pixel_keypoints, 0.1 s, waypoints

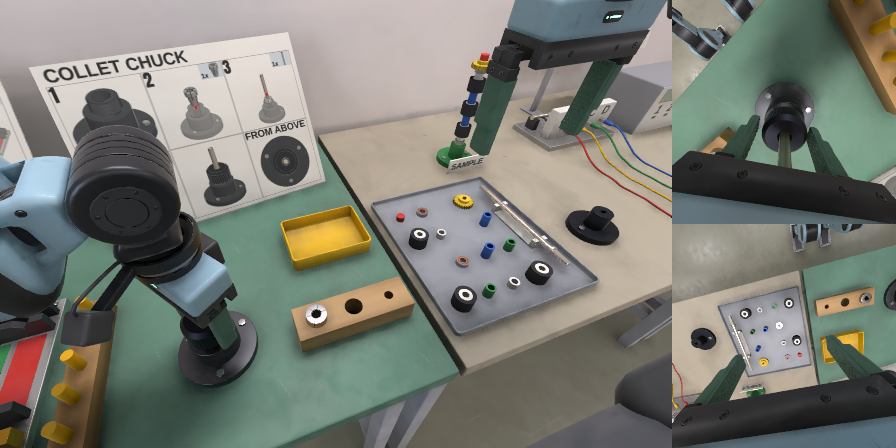R 203 -98 335, 0 71 70, -94 24 -24, 110. L -160 119 392, 0 72 70, -84 -38 40, 64. Base. Camera 1234, 0 -72 -70

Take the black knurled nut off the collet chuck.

R756151501 L334549500368601529370691466 B500500500
